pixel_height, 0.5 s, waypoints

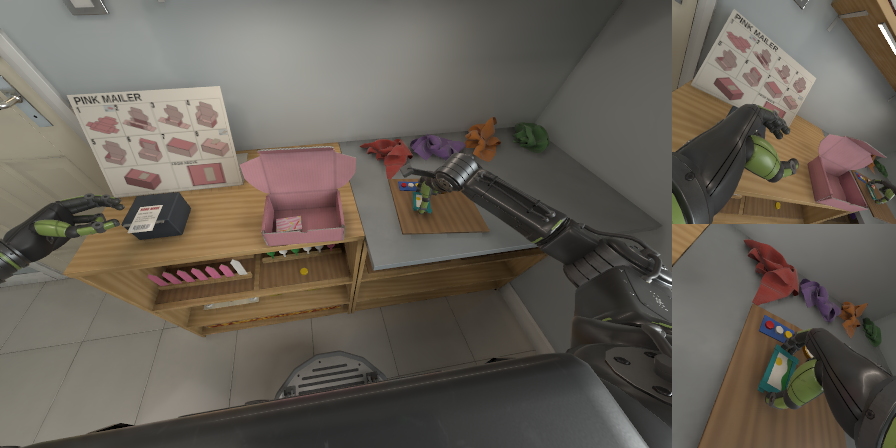R 270 510 495, 0 100 0, 21 0 98, 73, tips 15 4 124, 23 92 125, 6 92 125, -10 41 58, -21 40 53. L -463 352 303, 87 26 42, 43 0 -90, 41, tips 15 -19 124, 23 -75 125, 6 -75 125, -10 -41 66, -21 -39 60. Base. Head -8 52. Camera 542, 0 79 62, 100 0 0

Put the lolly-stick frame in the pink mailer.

R427185091500500500485t501518500i500491500m500490500r500501499l500501498 L111213190t499500500i500500500m500500500r500500500l500500500 B500500500
